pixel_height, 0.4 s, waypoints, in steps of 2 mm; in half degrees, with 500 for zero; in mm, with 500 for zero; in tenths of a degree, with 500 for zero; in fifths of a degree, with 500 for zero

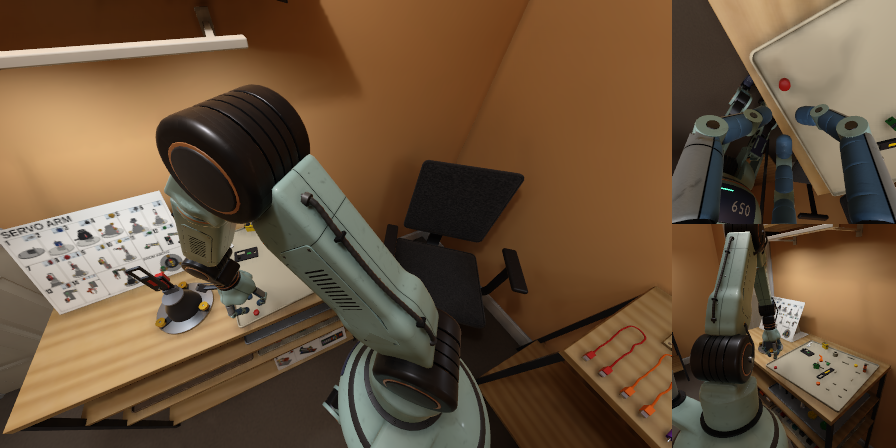R -253 654 273, 7 100 4, 47 -7 88, 28, tips 0 -22 147, 19 11 147, -19 11 147. Base. Head -48 48. Camera 1553, 0 74 67, 100 0 0

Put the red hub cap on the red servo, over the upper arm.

R255311409497508509500t500500500i500500500m500500500 B500500500
